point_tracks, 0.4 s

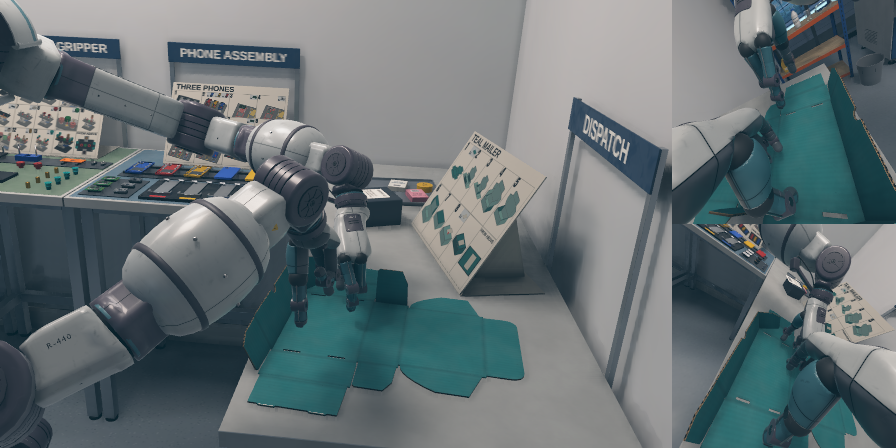R -35 128 1040, 3 95 30, 36 -29 88, 68, tips 21 -2 153, 21 118 155, 9 54 93. L 19 138 1204, -4 93 35, -23 -35 91, 42, tips 21 -15 148, 22 -101 149, 9 -54 93. Base. Camera 1447, 4 -93 -36
0: (311.4, 231.5, 1.004)
1: (304.0, 309.6, 1.001)
2: (324.4, 288.6, 1.079)
3: (0.021, -0.002, 0.153)
4: (0.021, 0.118, 0.155)
5: (0.009, 0.054, 0.093)
10: (347.8, 236.6, 1.162)
11: (341.2, 286.2, 1.232)
12: (348.7, 300.7, 1.176)
13: (0.021, -0.015, 0.148)
14: (0.022, -0.101, 0.149)
15: (0.009, -0.054, 0.093)
base: (0.000, 0.000, 0.000)

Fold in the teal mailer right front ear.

0: (273.8, 228.7, 0.996)
1: (268.7, 306.7, 1.002)
2: (302.7, 284.6, 1.066)
3: (0.022, -0.002, 0.154)
10: (344.9, 254.6, 1.174)
11: (338.7, 302.7, 1.244)
12: (345.8, 317.8, 1.188)
13: (0.021, -0.016, 0.147)
14: (0.021, -0.100, 0.150)
